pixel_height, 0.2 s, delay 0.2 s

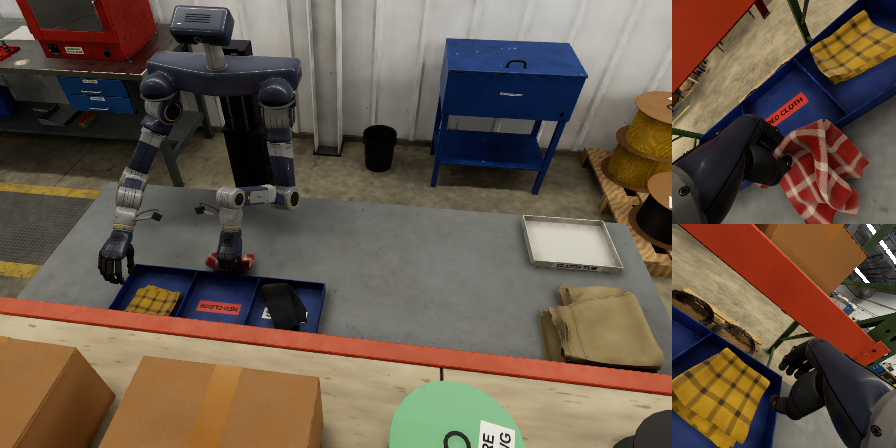R -665 1049 858, -4 95 -30, -14 -31 -94, 40, tips 15 19 125, 21 74 126, 4 74 126, -13 75 122, -27 77 110. L -367 1111 951, 2 99 14, 13 -14 98, 1, tips 15 -43 121, 21 -59 125, 4 -60 124, -13 -57 122, -28 -58 109. Base. Camera 1183, -1 70 71, 100 2 0

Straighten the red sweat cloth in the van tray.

R124274134500500500501t500500500l500500500 L229265073500500500499t502490496i499508497m500502499r500500500l500500500 B500500500
